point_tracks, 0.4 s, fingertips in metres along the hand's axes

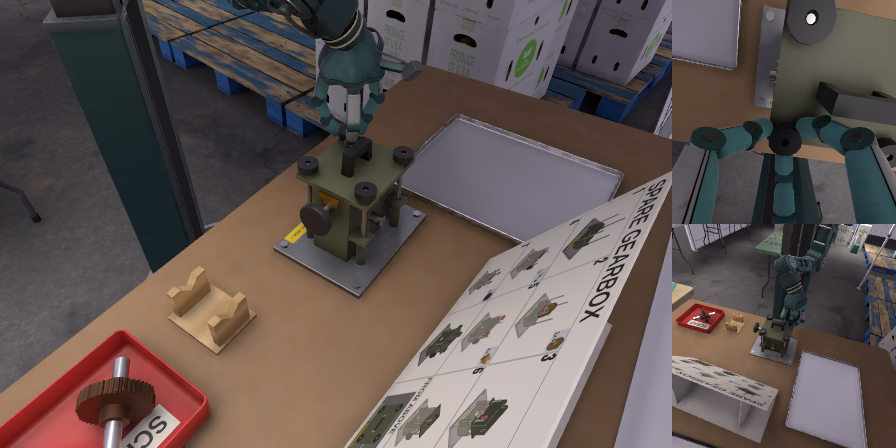R 21 -149 731, 0 71 71, -83 40 -40, 27, tips 0 -22 153, 19 11 153, -19 11 153. Base. Camera 571, 1 -71 -70
0: (350.0, 56.4, 0.646)
1: (360.1, 124.7, 0.740)
2: (335.7, 134.1, 0.721)
3 thumb: (0.000, -0.022, 0.153)
4 index: (0.019, 0.011, 0.153)
5 middle: (-0.019, 0.011, 0.153)
base: (0.000, 0.000, 0.000)

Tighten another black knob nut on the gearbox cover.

0: (349.7, 57.3, 0.646)
1: (353.7, 127.9, 0.735)
2: (341.6, 132.4, 0.726)
3 thumb: (0.000, -0.008, 0.148)
4 index: (0.005, 0.003, 0.146)
5 middle: (-0.006, 0.003, 0.146)
